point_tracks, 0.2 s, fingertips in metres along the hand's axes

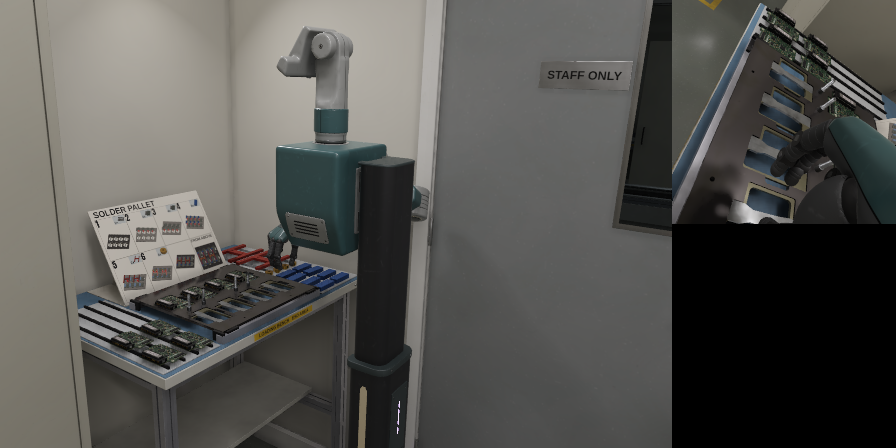R -155 119 1715, -3 97 26, -72 16 -68, 35, tips 15 22 124, 24 71 126, 7 72 125, -10 40 66, -22 40 59. Base. Camera 669, 2 -97 -26
0: (283.9, 224.1, 1.685)
1: (290.8, 260.5, 1.734)
2: (276.7, 264.2, 1.697)
3 thumb: (0.015, 0.022, 0.124)
4 index: (0.024, 0.071, 0.126)
5 middle: (0.007, 0.072, 0.125)
6 ring: (-0.010, 0.040, 0.066)
7 little: (-0.022, 0.040, 0.059)
base: (0.000, 0.000, 0.000)

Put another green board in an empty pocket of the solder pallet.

0: (277.9, 223.7, 1.670)
1: (285.0, 260.4, 1.719)
2: (270.7, 264.2, 1.681)
5 middle: (0.007, 0.071, 0.125)
6 ring: (-0.010, 0.040, 0.065)
7 little: (-0.021, 0.040, 0.059)
